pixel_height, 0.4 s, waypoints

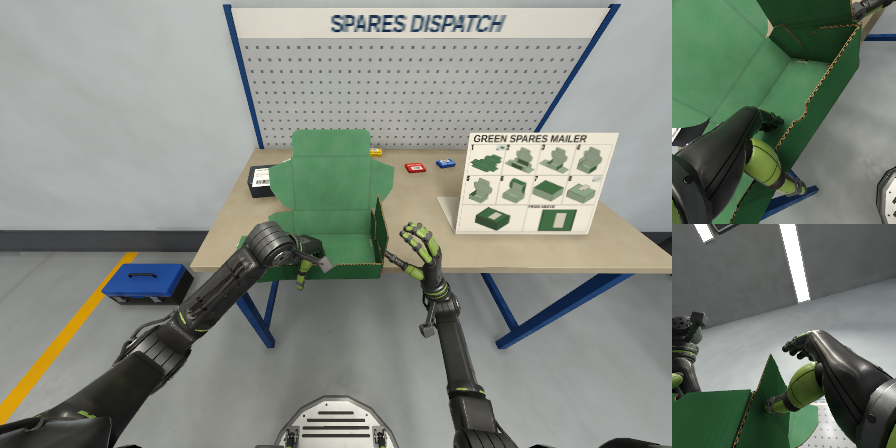R 143 410 338, -80 -28 53, 23 -96 -16, 85, tips 15 -2 125, 21 97 127, 4 98 125, -13 99 122, -28 99 105. L -66 512 337, -3 100 -6, -41 -6 -91, 96, tips 15 8 123, 21 -104 125, 4 -106 125, -13 -107 122, -28 -105 102. Base. Head 0 45. Camera 532, 0 71 71, 100 0 0

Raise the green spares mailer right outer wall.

R392245109498494496482t499509499i500491498m500488500r500490500l500489504 L310271013496500501487t500500500i500498499m500510502r500500500l499500500 B500500500 E500500
